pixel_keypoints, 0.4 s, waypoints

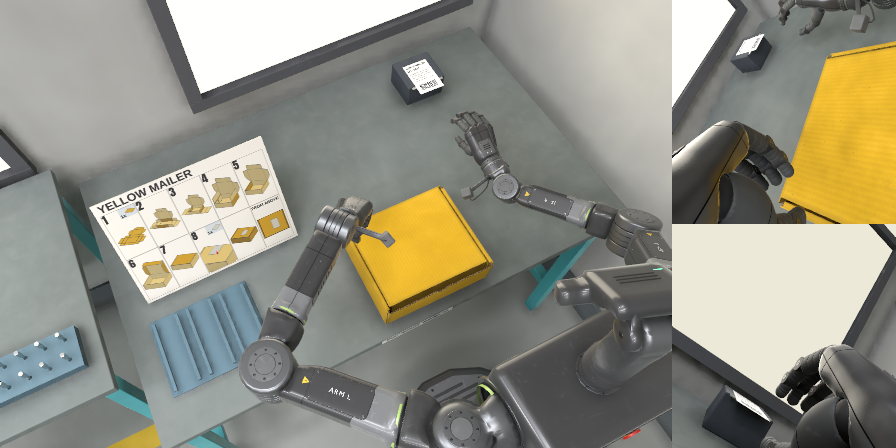R 328 -255 1510, -35 -45 82, -25 -80 -54, 40, tips 15 20 124, 21 74 125, 4 74 125, -13 75 122, -27 77 109. L 57 15 1309, 4 47 88, -34 83 -43, 30, tips 15 -25 124, 21 -69 125, 4 -69 125, -12 -70 122, -28 -72 109. Base. Camera 2112, -4 -47 -88

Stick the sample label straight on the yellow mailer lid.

R644381500620375502618342499t500500500i500500500m499500500r500501500l500500500 L523470500519523499527493501t500500500i500500500m500500500r500500500l500500500 B586478502
